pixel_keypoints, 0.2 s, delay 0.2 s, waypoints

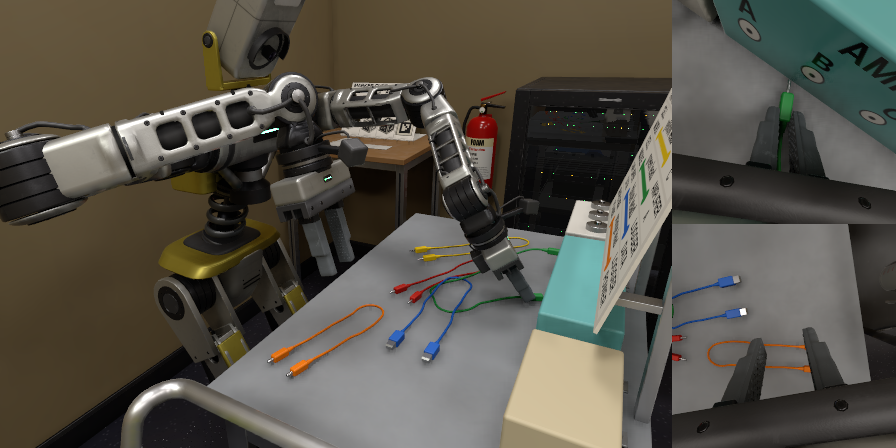R 0 46 605, 28 94 21, -51 33 -79, 36. L 339 121 827, 58 78 22, -13 36 -92, 11. Base. Camera 1292, -3 -93 -37

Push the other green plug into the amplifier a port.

R472420500510540500488565500 L653522501689603503686594497 B500500500
